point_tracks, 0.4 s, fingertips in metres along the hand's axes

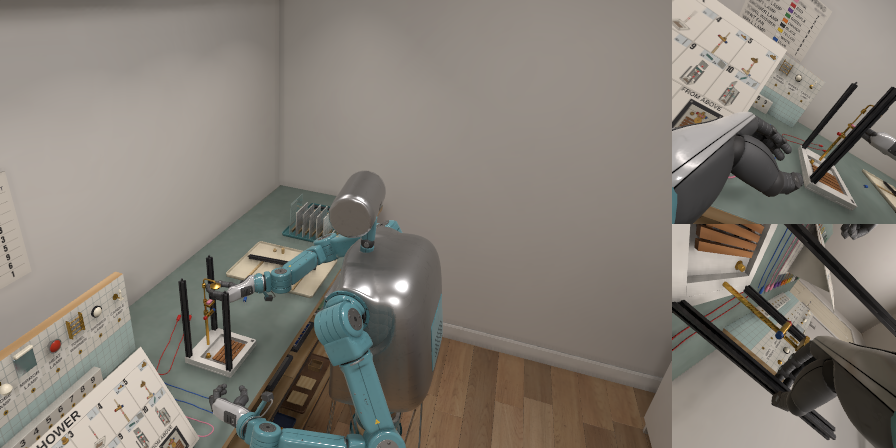R -398 204 1585, -93 -18 33, -38 41 -83, 10, tips 9 32 124, 22 57 126, 5 58 124. L -279 445 1321, -5 -21 98, 100 3 6, 31, tips 15 -23 125, 21 -70 125, 4 -70 125. Base. Camera 1125, 6 -89 -46
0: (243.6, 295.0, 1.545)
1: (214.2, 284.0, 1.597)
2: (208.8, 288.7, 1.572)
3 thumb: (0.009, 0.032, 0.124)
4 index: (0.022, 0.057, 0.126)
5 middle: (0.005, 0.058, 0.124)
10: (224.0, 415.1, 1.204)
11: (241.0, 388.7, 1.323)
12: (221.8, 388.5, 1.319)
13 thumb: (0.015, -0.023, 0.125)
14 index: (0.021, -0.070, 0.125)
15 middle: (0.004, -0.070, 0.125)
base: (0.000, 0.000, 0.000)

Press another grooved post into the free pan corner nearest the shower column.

0: (243.6, 294.3, 1.545)
1: (213.5, 284.2, 1.594)
2: (209.8, 287.4, 1.577)
3 thumb: (0.017, 0.055, 0.116)
4 index: (0.020, 0.043, 0.120)
5 middle: (0.005, 0.052, 0.122)
10: (223.9, 415.0, 1.204)
11: (240.9, 388.7, 1.323)
12: (221.7, 388.5, 1.320)
13 thumb: (0.016, -0.023, 0.125)
15 middle: (0.004, -0.069, 0.125)
